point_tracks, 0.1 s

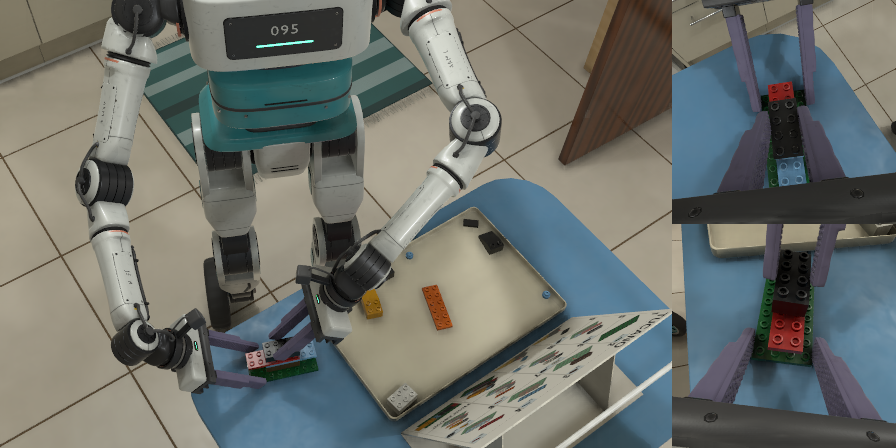R -152 261 1573, 69 25 68, 24 80 -55, 62. L -102 217 1534, -59 57 57, -24 -80 55, 30. Base. Camera 1462, 3 -57 -82
0: (201.1, 354.2, 1.492)
1: (248.6, 344.4, 1.596)
2: (257.0, 384.1, 1.551)
10: (317.4, 309.4, 1.466)
11: (275.9, 331.2, 1.548)
12: (281.7, 355.7, 1.520)
base: (0.000, 0.000, 0.000)

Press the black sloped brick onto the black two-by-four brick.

0: (201.5, 354.6, 1.495)
1: (249.4, 347.2, 1.596)
2: (256.7, 382.0, 1.556)
10: (317.5, 311.1, 1.470)
11: (277.9, 340.0, 1.544)
12: (280.3, 350.0, 1.532)
